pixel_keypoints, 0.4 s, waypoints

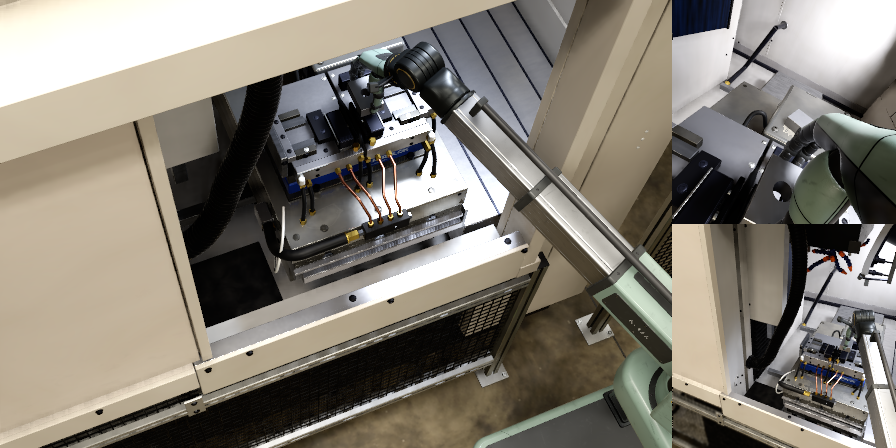R 60 -267 2042, -18 52 84, -38 -82 43, 70, tips 15 5 124, 24 90 125, 6 90 125, -10 43 56. Camera 1757, 2 -47 -88

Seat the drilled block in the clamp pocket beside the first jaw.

R485272490482351492469308489t501523498i499490500m500489499r500500500
